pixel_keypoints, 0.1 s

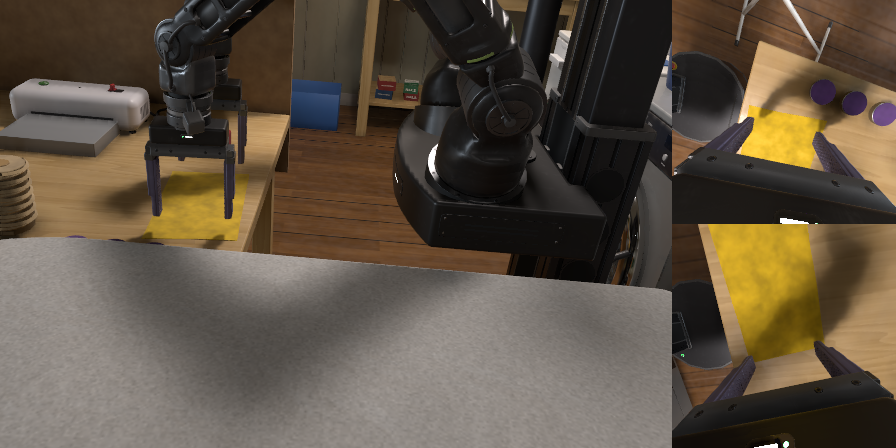R -237 -133 1176, -8 88 48, -100 -4 -9, 100. L -228 -26 981, -8 87 48, -100 -4 -9, 100. Camera 509, 7 -88 -48

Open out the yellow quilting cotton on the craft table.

R374308501 L354373501
